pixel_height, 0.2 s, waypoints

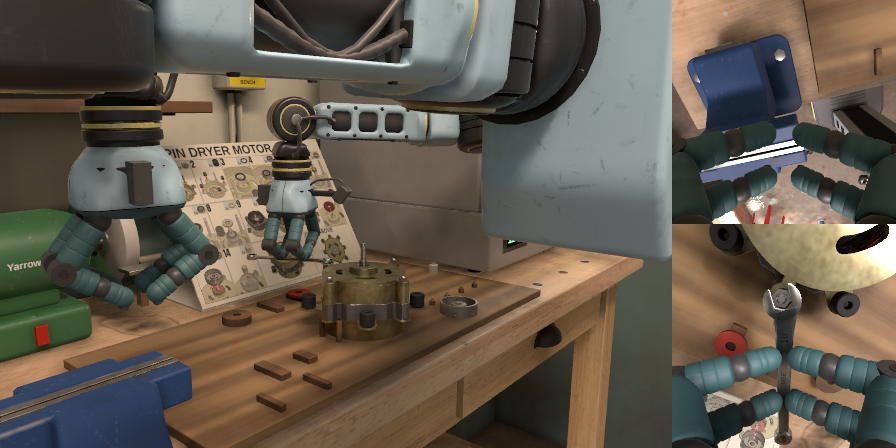R -67 227 899, 0 100 0, -26 0 -97, 3, tips 19 -9 108, 19 10 109, -19 8 109, -19 -9 109. L -165 155 469, 0 100 0, 84 0 54, 10, tips 19 13 109, 19 -13 109, -19 -13 109, -19 13 109. Base. Camera 318, 0 18 98, 100 0 0

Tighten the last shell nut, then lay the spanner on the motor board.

R293264091500506500497t500506496i500490491m500492494r500507495 L134308163500500500499t500500500i500500500m500501499r500499500 B500500500
